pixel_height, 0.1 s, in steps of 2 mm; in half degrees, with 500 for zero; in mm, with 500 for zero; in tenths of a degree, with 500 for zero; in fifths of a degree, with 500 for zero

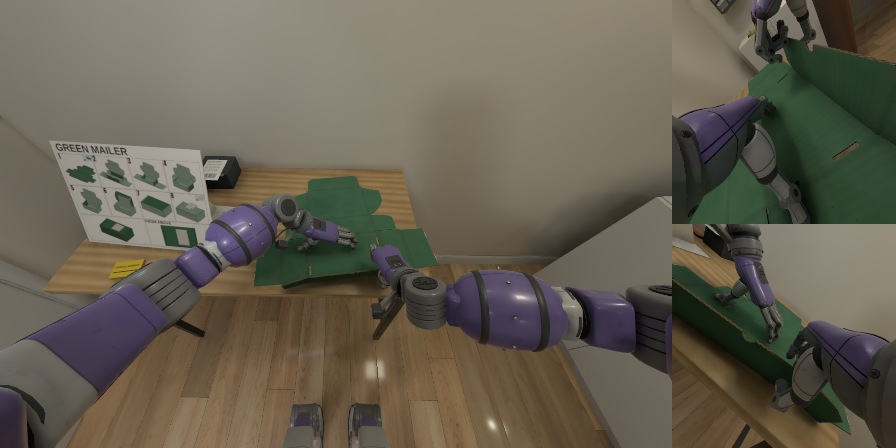R 109 554 277, -5 97 24, -21 -25 95, 22, tips 17 21 107, 17 74 108, 6 44 74, -10 40 65. L -29 602 368, 2 100 5, -100 2 -6, 96, tips 14 37 105, 21 -129 107, 4 -131 108, -13 -131 104. Base. Head 0 52. Camera 1398, 0 79 62, 100 0 0

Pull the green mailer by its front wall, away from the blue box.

R375270421502505500496t501502500i500495500m500500500r500500501 L326250395499500502500t499499500i500500500m500504503 E500500
